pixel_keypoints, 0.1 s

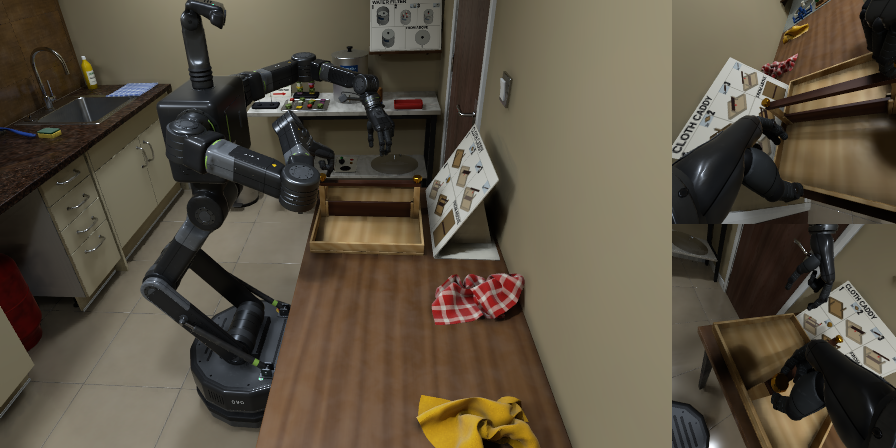R -48 -160 1502, 4 84 54, 89 -27 36, 18, tips 14 25 124, 15 71 125, 6 44 70, -10 42 62, -22 41 56. L 146 -267 1608, 4 84 53, -45 -46 76, 69, tips 15 -5 125, 24 -89 125, 6 -89 125, -10 -41 66, -22 -39 60. Base. Camera 833, -4 -84 -54

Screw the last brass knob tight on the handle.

R482375500481428501489425499t487503500i513497500m500500499r500500500l500500500 L540336500t500500500i500500500m500500500r500500499l500500499 B500500500
